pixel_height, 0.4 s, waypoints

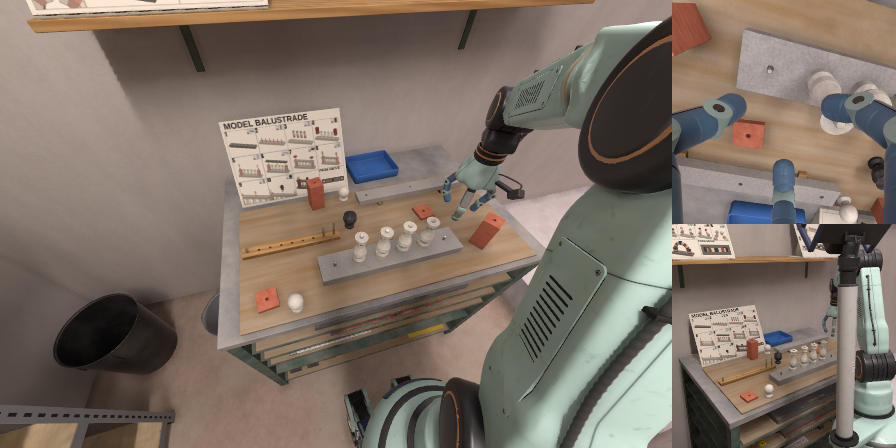R 327 445 434, 0 100 0, -100 0 1, 60, tips 0 -38 147, 33 19 146, -33 19 147. Base. Head -14 50. Camera 646, 0 77 64, 100 0 0

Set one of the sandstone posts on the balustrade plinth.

R478205191500534499507t500497500i504502500m497502500 B499500500 E500500
